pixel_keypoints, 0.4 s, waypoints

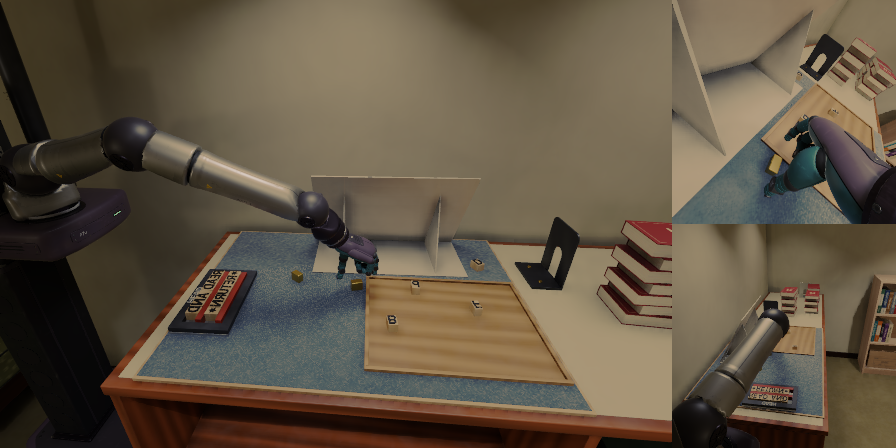R 52 121 851, -2 81 59, 99 -8 14, 49, tips 15 4 127, 15 92 125, 6 44 74, -10 40 66, -21 39 59. Base. Camera 544, -1 -90 -44

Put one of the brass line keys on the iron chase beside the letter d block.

R523525511509581512530578508t500510497i500486500m500500500r500500500l500500499 B500500500
